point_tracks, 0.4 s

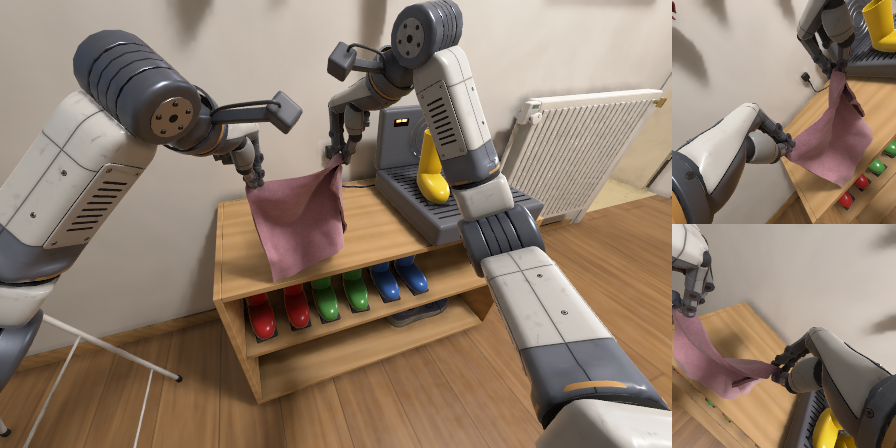R 13 -130 477, -9 72 69, -56 -61 56, 1, tips 17 34 126, 28 50 126, 6 50 126, -10 43 56, -22 42 51. L -132 -71 417, -1 58 81, -2 81 -59, 0, tips 14 -44 124, 23 -46 124, 6 -50 126, -10 -43 56, -22 -42 51. Head -19 36. Camera 430, 0 -81 -59
0: (350.5, 80.1, 0.395)
1: (345.6, 154.6, 0.471)
2: (338.9, 149.4, 0.483)
3: (0.017, 0.034, 0.126)
4: (0.028, 0.050, 0.126)
5: (0.006, 0.050, 0.126)
6: (-0.010, 0.043, 0.056)
7: (-0.022, 0.042, 0.051)
10: (229.1, 108.1, 0.320)
11: (251.5, 183.2, 0.411)
12: (254.0, 174.3, 0.423)
13: (0.014, -0.044, 0.124)
14: (0.023, -0.046, 0.124)
15: (0.006, -0.050, 0.126)
16: (-0.010, -0.043, 0.056)
17: (-0.022, -0.042, 0.051)
head: (-0.327, 0.627)

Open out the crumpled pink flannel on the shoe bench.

0: (340.8, 74.2, 0.318)
1: (335.8, 164.4, 0.394)
2: (327.7, 158.5, 0.405)
3: (0.020, 0.070, 0.109)
4: (0.019, 0.034, 0.119)
5: (0.004, 0.034, 0.116)
7: (-0.021, 0.042, 0.051)
10: (163.5, 87.8, 0.264)
11: (202.7, 187.3, 0.344)
12: (208.5, 178.2, 0.358)
13: (0.019, -0.075, 0.108)
14: (0.018, -0.032, 0.118)
15: (0.004, -0.033, 0.116)
16: (-0.010, -0.042, 0.056)
17: (-0.021, -0.041, 0.051)
